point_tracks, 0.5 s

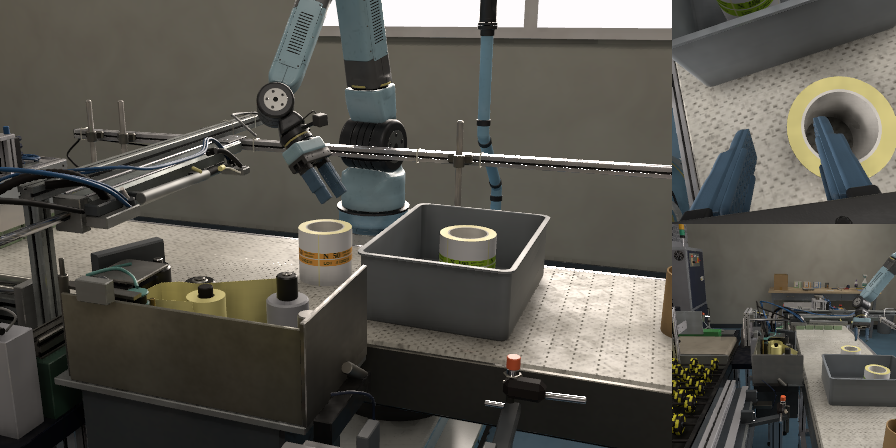R -9 -65 1686, 54 84 -10, -53 24 -81, 48. Camera 580, -1 -96 -28
0: (300.2, 144.7, 1.698)
1: (339.1, 188.7, 1.714)
2: (321.7, 195.6, 1.659)

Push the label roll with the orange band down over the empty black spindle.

0: (300.1, 148.2, 1.678)
1: (335.5, 195.7, 1.669)
2: (311.7, 200.9, 1.630)
